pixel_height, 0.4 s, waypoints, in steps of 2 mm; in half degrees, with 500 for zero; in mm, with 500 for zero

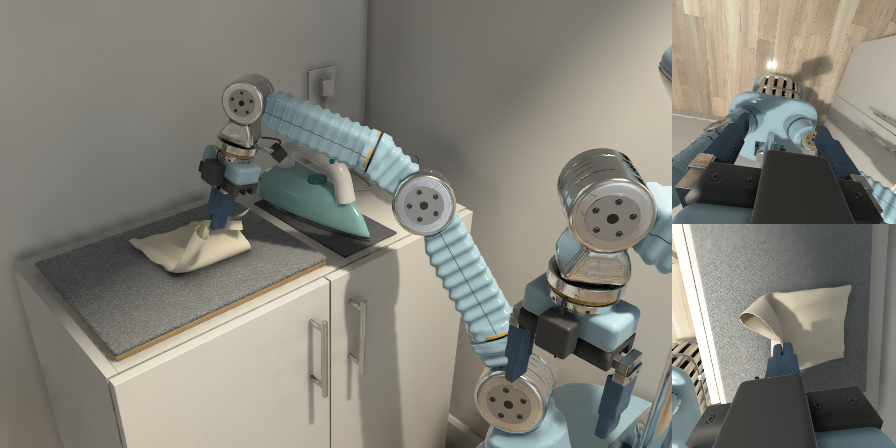R -204 529 975, -30 95 -5, -71 -19 67, 2. L 233 471 498, 0 100 0, -66 0 75, 94. Camera 1428, 0 48 88, 100 0 0

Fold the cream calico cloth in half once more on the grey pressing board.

R199220435504499515498 L559392478500500500500
